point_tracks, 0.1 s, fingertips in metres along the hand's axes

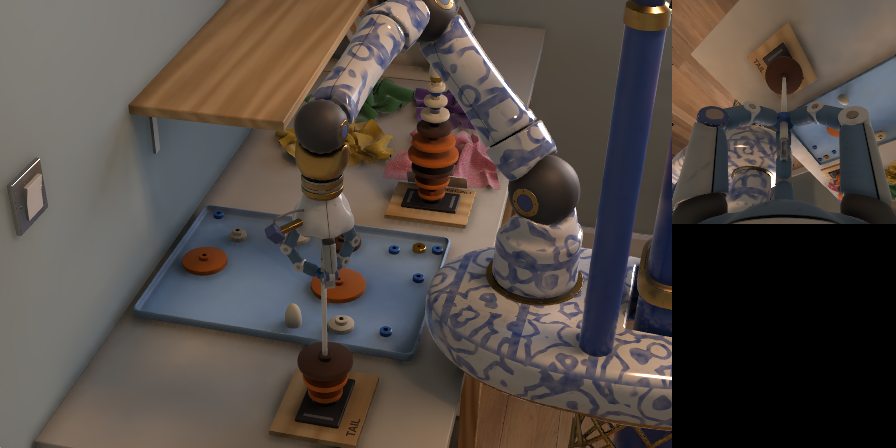R -18 79 1603, 1 85 53, -20 -52 83, 16, tips 0 -17 132, 14 8 132, -13 7 131. Base. Camera 1184, -1 -84 -54
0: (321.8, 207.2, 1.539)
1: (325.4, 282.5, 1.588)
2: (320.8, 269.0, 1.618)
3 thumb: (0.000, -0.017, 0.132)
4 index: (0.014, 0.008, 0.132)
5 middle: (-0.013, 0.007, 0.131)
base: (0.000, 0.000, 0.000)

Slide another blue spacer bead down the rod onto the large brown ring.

0: (321.8, 210.5, 1.542)
1: (324.5, 282.8, 1.597)
2: (321.7, 274.7, 1.615)
3 thumb: (0.000, -0.010, 0.128)
4 index: (0.004, 0.002, 0.126)
5 middle: (-0.004, 0.002, 0.125)
